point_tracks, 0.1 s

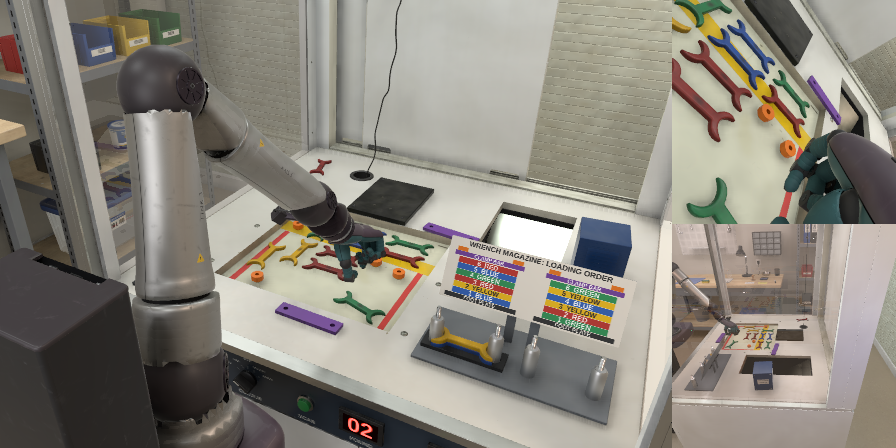R 48 98 1142, 21 89 40, 48 -45 75, 12, tips 17 28 107, 18 66 108, 7 44 74, -10 40 66, -22 39 59. Base. Camera 693, 1 -87 -49
0: (346.9, 218.4, 1.094)
1: (355.9, 277.7, 1.130)
2: (363.3, 269.2, 1.154)
3: (0.017, 0.028, 0.107)
4: (0.018, 0.066, 0.108)
5: (0.007, 0.044, 0.074)
6: (-0.010, 0.040, 0.066)
7: (-0.022, 0.039, 0.059)
base: (0.000, 0.000, 0.000)

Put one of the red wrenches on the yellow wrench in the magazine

0: (329.8, 214.1, 1.150)
1: (339.4, 270.8, 1.186)
2: (346.9, 262.6, 1.210)
3: (0.017, 0.027, 0.107)
4: (0.018, 0.067, 0.108)
7: (-0.021, 0.039, 0.059)
